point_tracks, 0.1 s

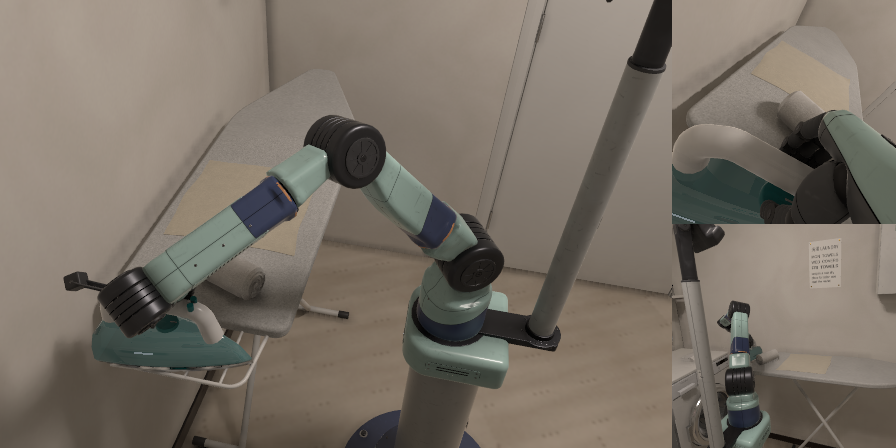R -313 148 1026, -21 62 75, 18 -73 66, 36, tips 15 18 124, 21 73 125, 4 66 123, -13 73 123, -28 76 111. Camera 1762, 3 -76 -65
0: (156.0, 268.7, 0.936)
1: (151.0, 320.8, 1.007)
2: (163.2, 294.2, 1.044)
3: (0.015, 0.018, 0.124)
4: (0.021, 0.073, 0.125)
5: (0.004, 0.066, 0.123)
6: (-0.013, 0.073, 0.123)
7: (-0.028, 0.076, 0.111)

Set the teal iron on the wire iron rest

0: (155.6, 267.4, 0.934)
1: (146.8, 328.2, 0.994)
2: (166.5, 285.2, 1.054)
3: (0.015, 0.005, 0.124)
4: (0.021, 0.089, 0.125)
5: (0.004, 0.090, 0.124)
6: (-0.012, 0.089, 0.122)
7: (-0.027, 0.088, 0.110)
